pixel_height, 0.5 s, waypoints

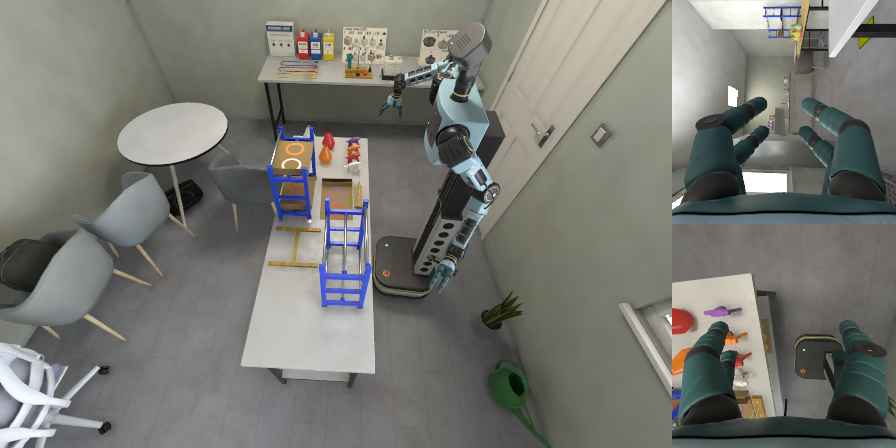R 355 987 1625, -6 99 16, 99 8 -13, 112, tips 19 -66 131, 19 66 131, -19 66 131, -19 -66 131. L 439 1098 509, -58 -4 -81, -2 100 -3, 35, tips 18 25 131, 19 -25 131, -19 -25 131, -19 25 131. Base. Camera 1262, 1 80 60, 100 -1 0

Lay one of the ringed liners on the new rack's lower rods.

R390113276500500500500 L436285164500500501501t500500500i500500500m500500500r500500500 B535417531
